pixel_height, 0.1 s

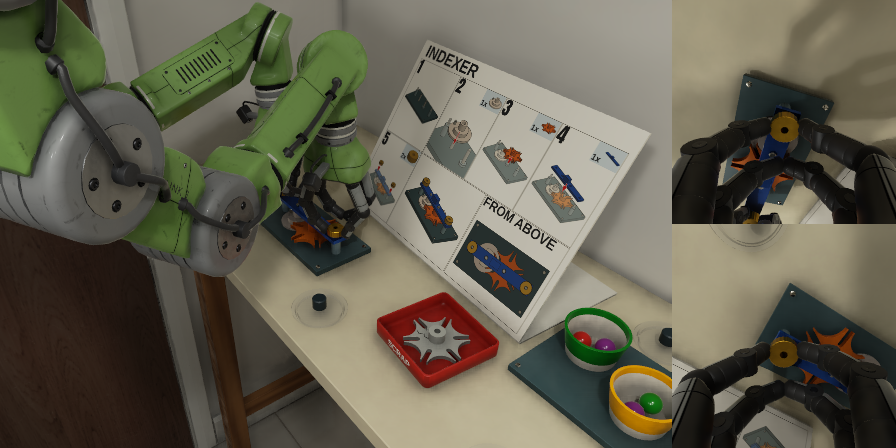R -2 510 754, 3 100 7, -92 0 39, 20, tips 18 -18 147, 18 18 146, -18 6 142, -18 -6 142. L -81 509 852, 11 99 -8, 63 0 78, 20, tips 18 18 146, 18 -18 146, -18 -6 141, -18 6 141. Base. Camera 569, -1 56 83, 100 1 0

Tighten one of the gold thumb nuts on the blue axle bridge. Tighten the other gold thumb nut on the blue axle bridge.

R343221059500561500485t500514494i500479491m500491496r500509496 L286189060500561500485t500486494i500519492m500507496r500493497 B500500500
